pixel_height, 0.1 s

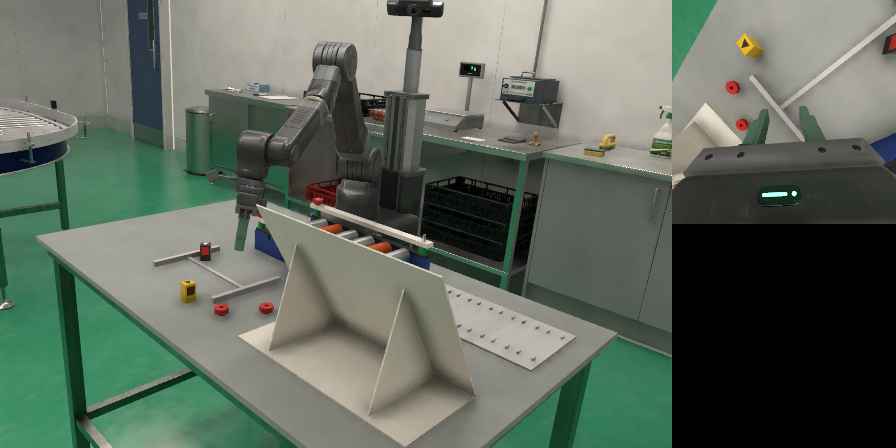R -196 463 1231, -13 96 -23, -16 21 97, 43. Base. Camera 569, 2 31 95, 100 -6 0

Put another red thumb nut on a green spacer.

R236249100499482506500
